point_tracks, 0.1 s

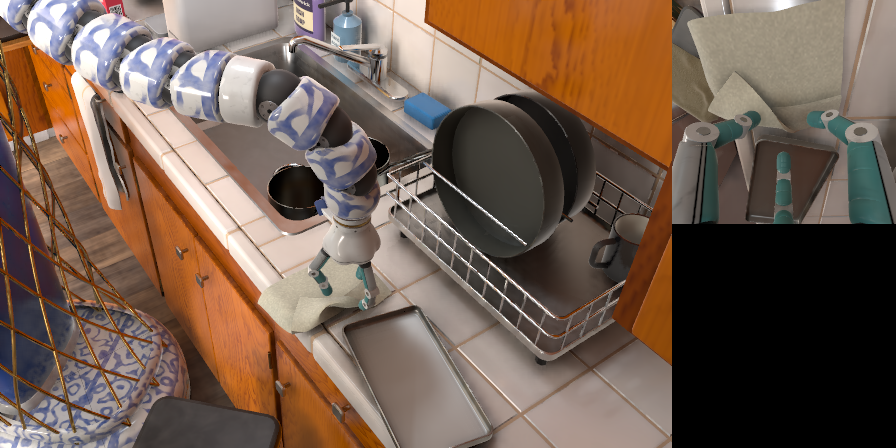R 25 107 1234, 0 74 67, 100 -4 3, 61, tips 0 -38 147, 33 19 147, -33 19 147. Camera 964, 0 -74 -67
0: (350.7, 234.0, 1.154)
1: (326.0, 287.4, 1.233)
2: (373.9, 285.5, 1.236)
3: (0.000, -0.038, 0.147)
4: (0.033, 0.019, 0.147)
5: (-0.033, 0.019, 0.147)

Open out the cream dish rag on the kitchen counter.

0: (343.7, 216.2, 1.152)
1: (319.2, 270.7, 1.231)
2: (367.3, 268.9, 1.234)
3: (0.000, -0.038, 0.146)
4: (0.033, 0.019, 0.146)
5: (-0.034, 0.019, 0.147)
